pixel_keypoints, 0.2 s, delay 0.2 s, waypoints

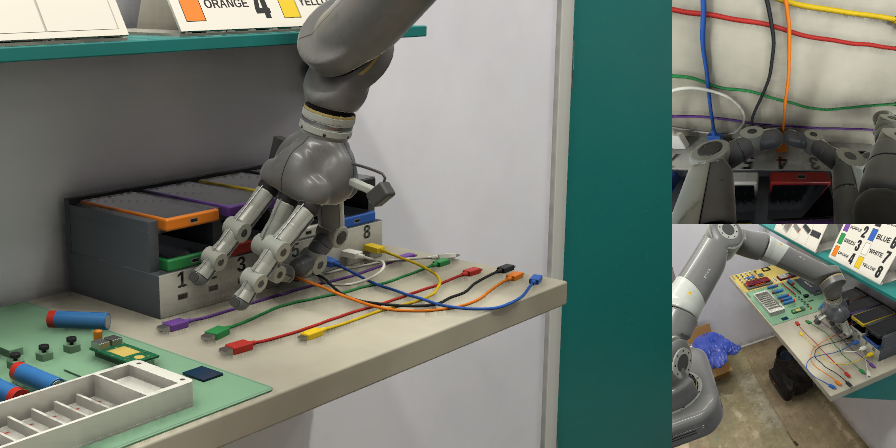R -54 62 1255, -23 92 30, -61 10 -79, 0, tips 0 -13 158, 30 117 163, 0 8 161, -30 119 162. Camera 352, -1 -98 -22

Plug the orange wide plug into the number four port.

R477432498462573502446578495t500494500i500508494m500508499r500505496
